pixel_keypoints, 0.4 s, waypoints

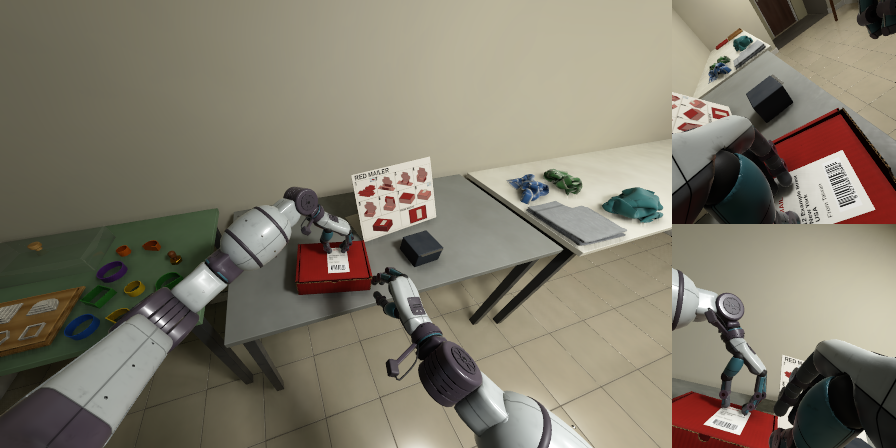R 121 183 633, -34 9 93, 5 -99 12, 16, tips 21 40 153, 30 75 155, 6 76 155. L 1 92 840, -4 75 66, -97 13 -20, 31, tips 21 -33 153, 30 -85 155, 6 -84 155. Base. Head 0 42. Camera 1518, 0 -74 -67

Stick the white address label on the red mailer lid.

R568608501541606500541583502t500500500i500499500m500500500 L498501503490538500506534503t500500500i500497501m500498501 B500500500
